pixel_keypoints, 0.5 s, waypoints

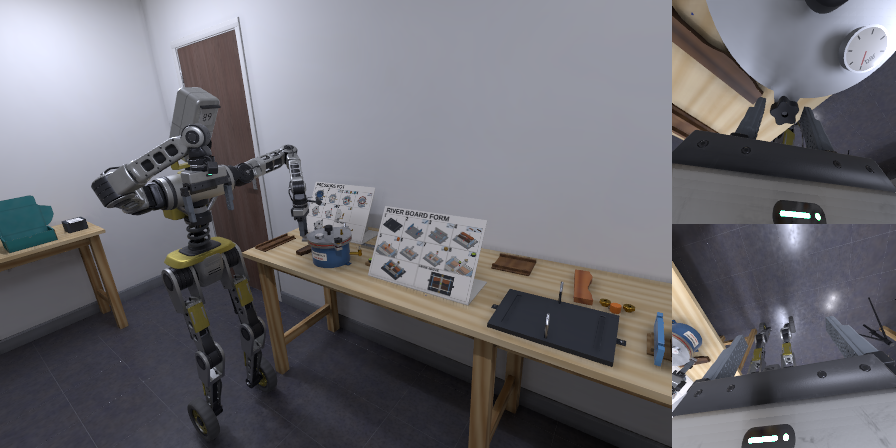R -350 -35 990, 8 94 33, -64 30 -71, 110. L -150 34 1628, 8 94 33, -13 34 -93, 50. Base. Camera 699, -9 -94 -33

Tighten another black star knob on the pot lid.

R367417500 L464473500472511507462507493 B500500500
